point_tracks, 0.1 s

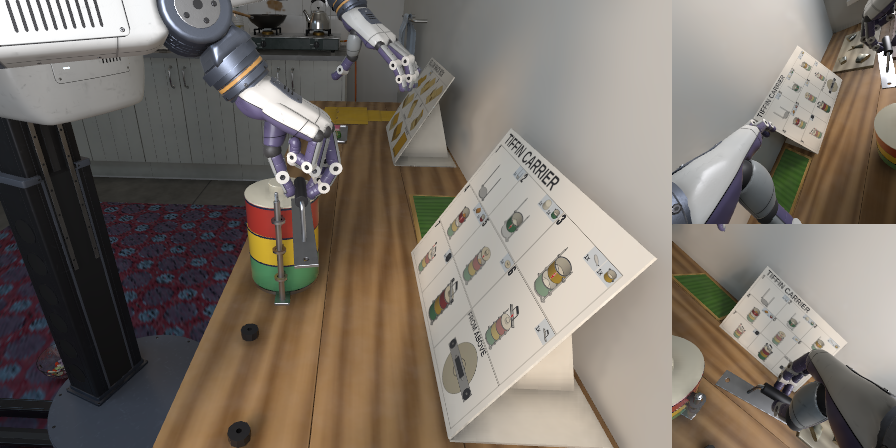R -43 -48 551, 0 88 47, 100 -3 6, 12, tips 15 32 124, 24 59 125, 7 60 125, -10 42 56, -22 42 51. L 61 -258 830, -1 88 47, -75 -32 58, 96, tips 15 35 108, 21 -128 108, 4 -128 109, -12 -129 106, -31 -124 85. Base. Camera 473, 1 -88 -47
0: (297.2, 87.0, 0.495)
1: (288.0, 185.5, 0.550)
2: (313.4, 184.9, 0.552)
3: (0.015, 0.032, 0.124)
4: (0.024, 0.059, 0.125)
5: (0.007, 0.060, 0.125)
6: (-0.010, 0.042, 0.056)
7: (-0.022, 0.042, 0.051)
10: (370.3, 16.4, 0.773)
11: (343.7, 82.4, 0.863)
12: (392.6, 90.8, 0.796)
13: (0.015, 0.035, 0.108)
14: (0.021, -0.128, 0.108)
15: (0.004, -0.128, 0.109)
16: (-0.012, -0.129, 0.106)
17: (-0.031, -0.124, 0.085)
base: (0.000, 0.000, 0.000)

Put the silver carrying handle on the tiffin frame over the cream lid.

0: (293.8, 50.1, 0.526)
1: (289.8, 146.7, 0.582)
2: (304.9, 146.5, 0.583)
3: (0.016, 0.041, 0.122)
4: (0.023, 0.054, 0.124)
5: (0.006, 0.056, 0.123)
7: (-0.022, 0.042, 0.050)
10: (370.3, 16.4, 0.773)
11: (343.7, 82.3, 0.863)
12: (392.6, 90.7, 0.796)
17: (-0.030, -0.124, 0.084)
